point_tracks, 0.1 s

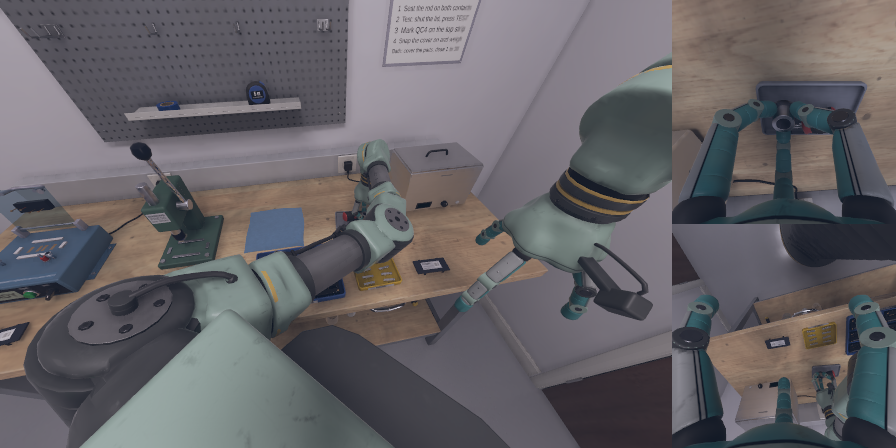R 251 84 335, 0 70 72, -83 -40 39, 142, tips 0 -82 147, 71 41 147, -71 41 147. L 103 -30 798, -1 67 74, -85 39 -36, 20, tips 0 16 146, 15 -9 147, -17 -11 147. Camera 597, 0 -70 -72
0: (560.4, 223.4, 0.249)
1: (570.0, 309.4, 0.303)
2: (447.2, 254.5, 0.367)
3: (0.000, -0.082, 0.147)
4: (0.071, 0.041, 0.147)
5: (-0.071, 0.041, 0.147)
10: (367.8, 188.0, 0.709)
11: (359.4, 216.7, 0.791)
12: (368.3, 212.5, 0.805)
13: (0.000, 0.016, 0.146)
14: (0.015, -0.009, 0.147)
15: (-0.017, -0.011, 0.147)

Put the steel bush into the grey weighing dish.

10: (367.1, 192.8, 0.723)
11: (360.7, 219.6, 0.808)
12: (366.2, 217.0, 0.817)
13: (0.000, 0.006, 0.141)
14: (0.000, -0.002, 0.139)
15: (-0.001, -0.002, 0.139)
